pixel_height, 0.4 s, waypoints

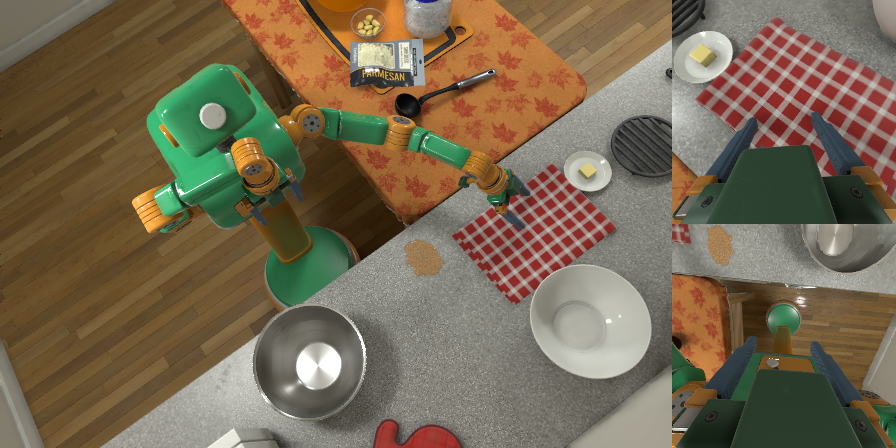R -263 1017 434, 0 100 0, -82 0 -57, 80. L 291 1302 518, 56 81 -15, -26 -1 -97, 80. Camera 1334, -13 93 36, 99 14 0

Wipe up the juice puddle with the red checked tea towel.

R280207317500500500500 L521208028500500500500
